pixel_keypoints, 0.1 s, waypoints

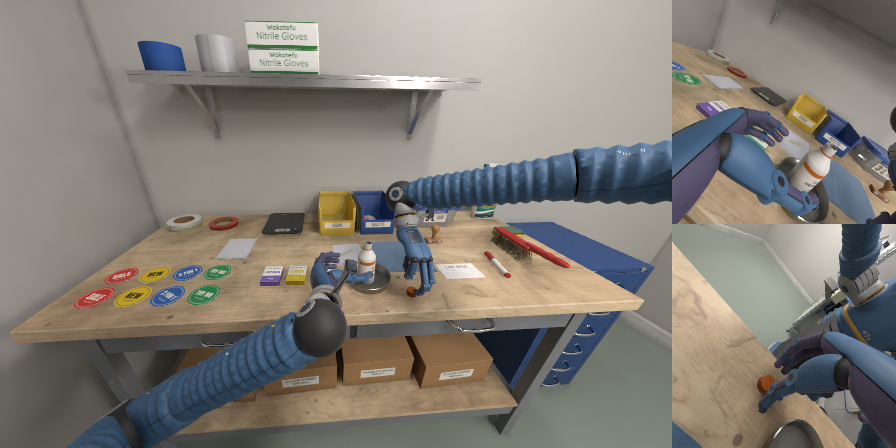R 211 157 618, -1 91 42, 19 42 -89, 49, tips 15 11 144, 24 75 142, 6 75 142, -9 34 64. L 40 109 580, 64 -7 76, 74 29 -60, 92, tips 15 12 141, 23 -95 142, 6 -95 142, -11 -96 138. Camera 443, 1 -91 -42

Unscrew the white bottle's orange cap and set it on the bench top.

R585505468570552481586579459t500492500i500506500m500505500r500498506 L467580422523578425486548442t500500500i500500500m500500500r500500500
